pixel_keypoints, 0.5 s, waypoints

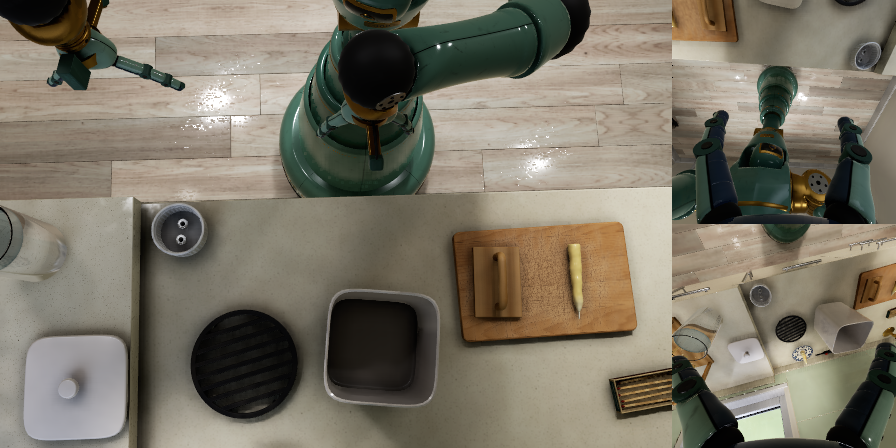R -231 -145 693, 15 31 94, 98 5 -18, 83, tips 0 -73 79, 0 69 83. L 33 -105 727, -1 16 99, -100 3 -1, 83, tips 0 50 96, 0 -49 97. Camera 1125, 1 -16 -99

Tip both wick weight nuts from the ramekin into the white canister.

R211326679262425640308441581t500500500i500503496 L535301500483361500574357500
